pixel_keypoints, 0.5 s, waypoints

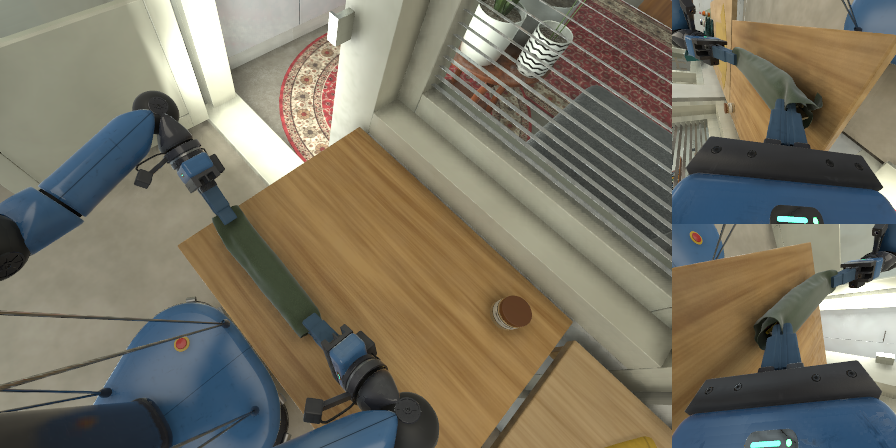R -40 176 595, -60 -37 71, -19 -80 -57, 2. L -215 -15 669, 49 83 25, -50 3 87, 3. Base. Camera 679, 9 -43 -90

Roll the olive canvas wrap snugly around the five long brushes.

R514725488472662492469647488 L348412490384492487386491495 B500500500
